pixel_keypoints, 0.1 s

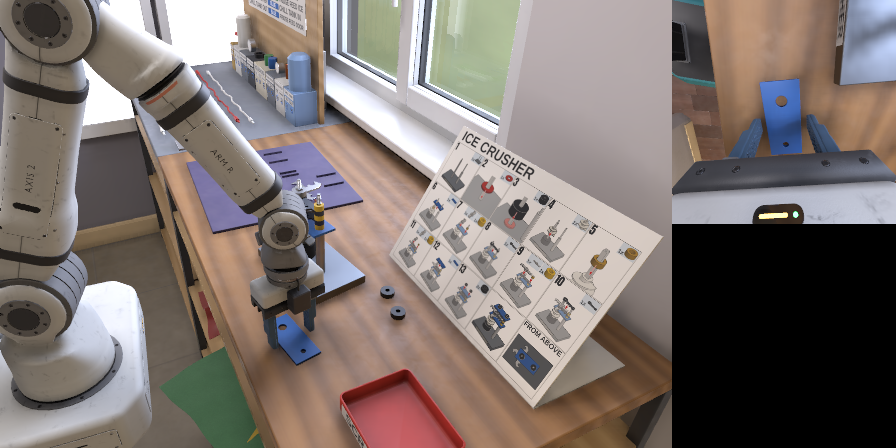R -75 181 872, 1 84 54, 82 -32 48, 60. Camera 643, 0 -84 -54

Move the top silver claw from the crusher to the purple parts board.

R449555489437651496470631484
